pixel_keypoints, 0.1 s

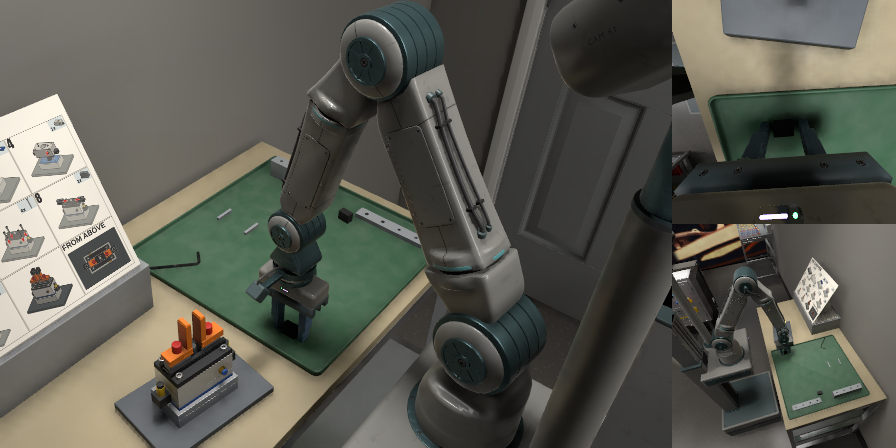R -77 177 1229, -8 78 62, -83 -40 39, 41. Base. Camera 922, 8 -78 -62

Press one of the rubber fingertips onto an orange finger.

R457575500460656506449648494 B500500500
